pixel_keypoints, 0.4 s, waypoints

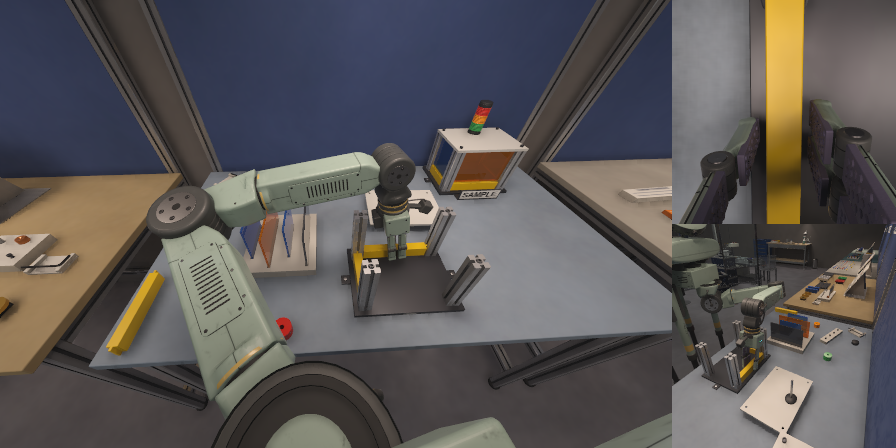R 155 61 593, 21 68 70, 7 70 -71, 34. Base. Camera 499, 0 -71 -70

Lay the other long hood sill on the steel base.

R565425342562478371569502362
